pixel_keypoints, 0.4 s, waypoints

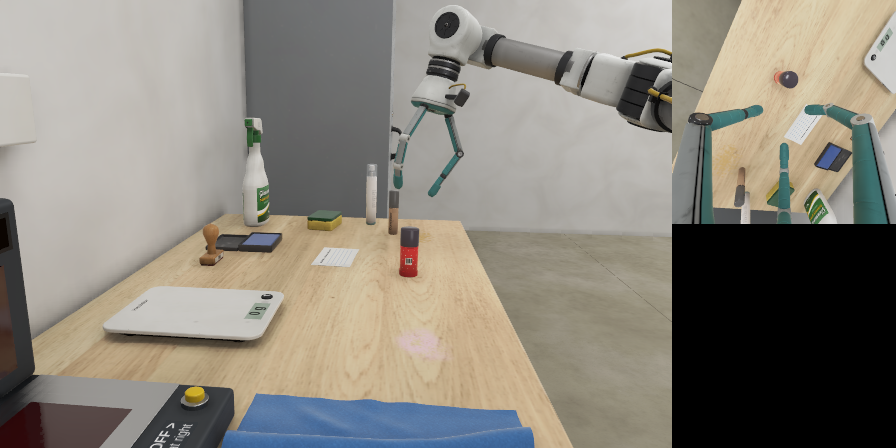R 141 -75 1021, -27 96 13, -96 -28 6, 72, tips 0 -43 200, 37 21 200, -36 21 200. Base. Camera 314, 1 -97 -23

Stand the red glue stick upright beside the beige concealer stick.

R578357434602458451548458442t500500500i500500500m500500500 B500500500
